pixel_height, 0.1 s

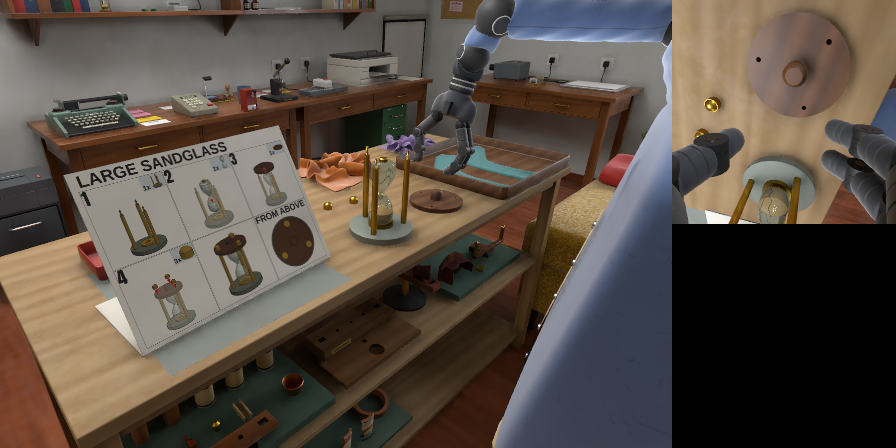R 254 361 1108, -26 96 -6, 75 17 -64, 71, tips 0 -48 176, 15 46 178, -15 46 178. Base. Camera 493, 0 44 90, 100 1 0

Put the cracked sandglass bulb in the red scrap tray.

R434158141493512512501t500499500i500500500m500500500 B500500500
